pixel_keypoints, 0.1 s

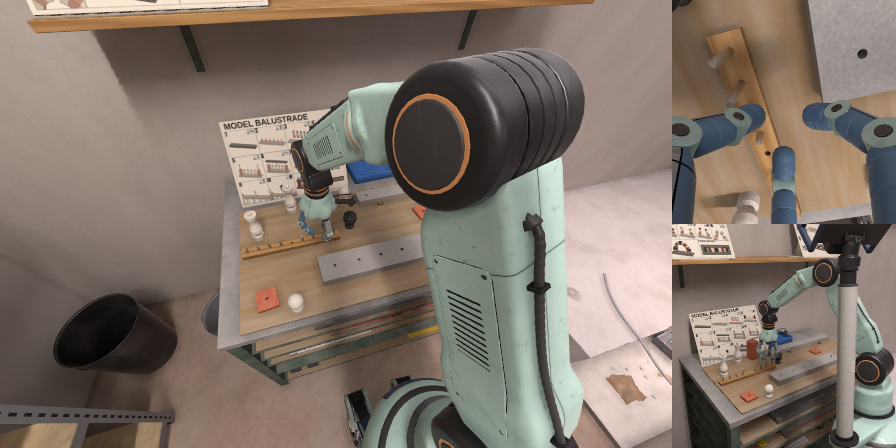R -45 18 679, 1 65 76, -47 67 -57, 31, tips 0 -24 147, 21 12 147, -21 12 146. Base. Head -14 50. Camera 646, 0 -64 -77

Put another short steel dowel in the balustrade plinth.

R466460534475494533465515526t500500500i500500500m500500500 B500500500 E500500
